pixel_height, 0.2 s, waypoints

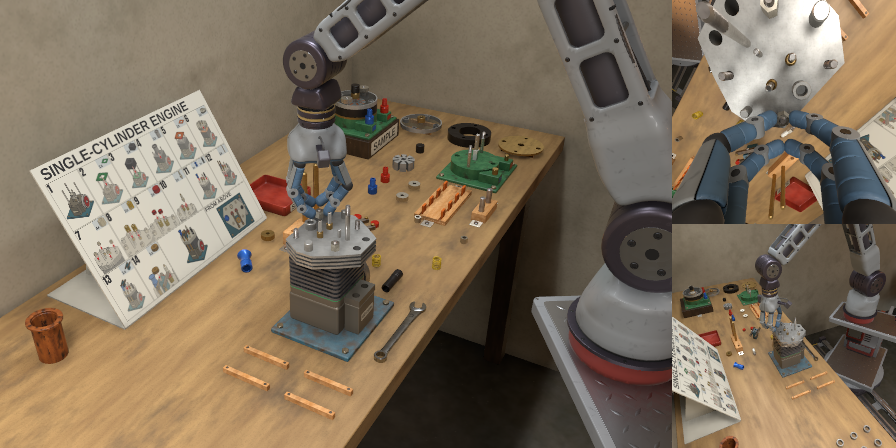R -31 575 1012, 0 100 0, -98 0 -18, 11, tips 20 -14 144, 18 13 145, -18 7 144, -18 -7 144. Base. Camera 761, 0 52 86, 100 0 0

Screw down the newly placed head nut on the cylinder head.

R309206186495399507489t500501499i500498499m500497499r500503499 B500500500
